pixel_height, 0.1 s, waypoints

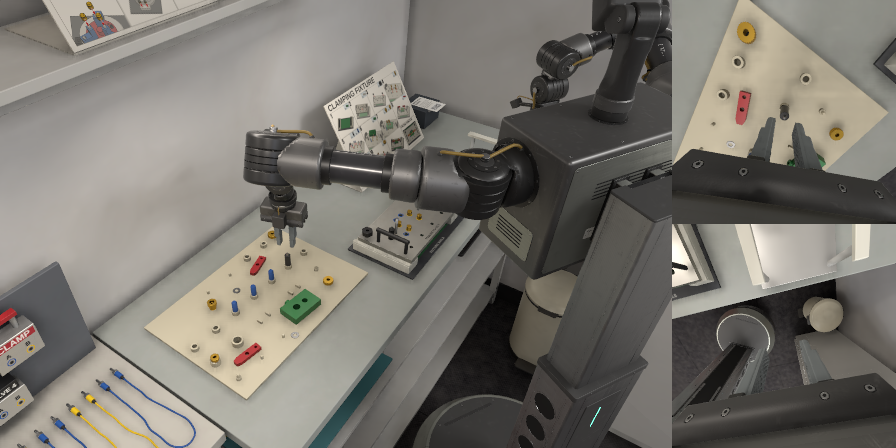R 563 842 1348, 0 100 0, 57 0 82, 44. L -131 940 1084, 0 100 0, 97 0 -26, 25. Base. Camera 1043, 0 63 78, 100 0 0

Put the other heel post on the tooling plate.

R531154201500500499500 L286245086500499500500 B500500501
